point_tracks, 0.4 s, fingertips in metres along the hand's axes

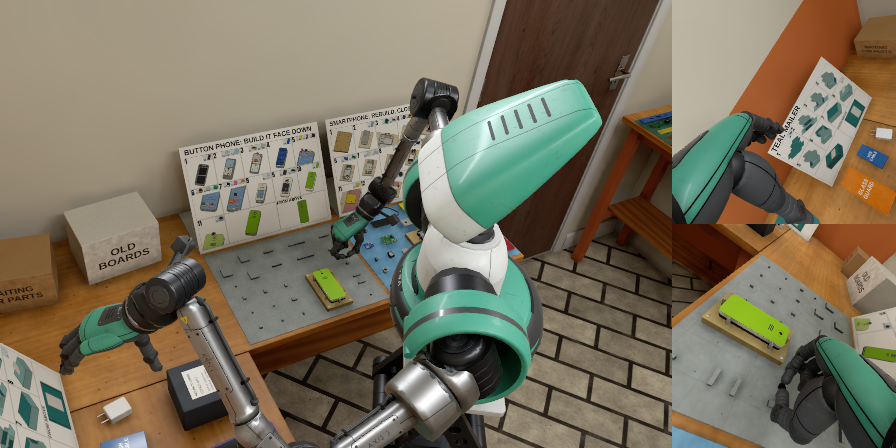R 25 95 1823, -8 81 58, -89 20 -40, 1, tips 18 34 107, 19 56 108, 6 45 63, -10 43 56, -22 42 51. L -326 201 960, -10 76 64, 99 13 0, 96, tips 15 12 123, 21 -106 124, 4 -106 125, -13 -107 122, -28 -104 102. Base. Camera 2098, 11 -76 -64
0: (347.6, 222.4, 1.754)
1: (347.0, 256.0, 1.827)
2: (340.4, 257.6, 1.819)
3 thumb: (0.018, 0.034, 0.107)
4 index: (0.019, 0.056, 0.108)
5 middle: (0.006, 0.045, 0.063)
6 ring: (-0.010, 0.043, 0.056)
7 little: (-0.022, 0.042, 0.051)
10: (105.3, 303.7, 0.883)
11: (154.1, 363.6, 0.960)
12: (76.6, 353.1, 0.960)
13 thumb: (0.015, 0.012, 0.123)
14 index: (0.021, -0.106, 0.124)
15 middle: (0.004, -0.106, 0.125)
16 ring: (-0.013, -0.107, 0.122)
17 little: (-0.028, -0.104, 0.102)
base: (0.000, 0.000, 0.000)

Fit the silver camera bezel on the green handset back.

0: (340.7, 224.3, 1.734)
1: (339.8, 258.4, 1.807)
2: (333.4, 259.9, 1.799)
3 thumb: (0.018, 0.039, 0.104)
4 index: (0.019, 0.052, 0.106)
7 little: (-0.021, 0.041, 0.051)
10: (105.2, 303.7, 0.883)
11: (154.0, 363.7, 0.960)
12: (76.5, 353.2, 0.960)
